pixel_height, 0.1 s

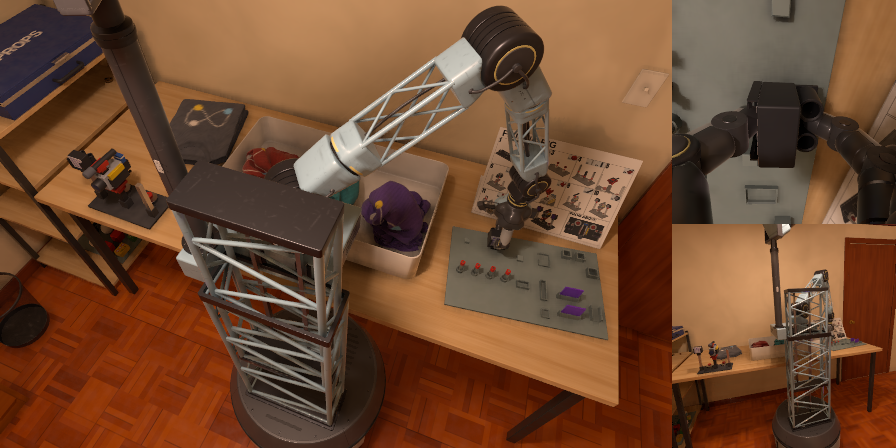R 519 1122 815, 1 100 3, 23 -3 97, 35, tips 0 -30 175, 30 105 171, 0 28 177, -30 107 171. Base. Camera 1181, 0 79 61, 100 0 0

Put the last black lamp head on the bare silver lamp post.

R499234066500500500485t500513496i500494504m500481494r500499500 B500500500
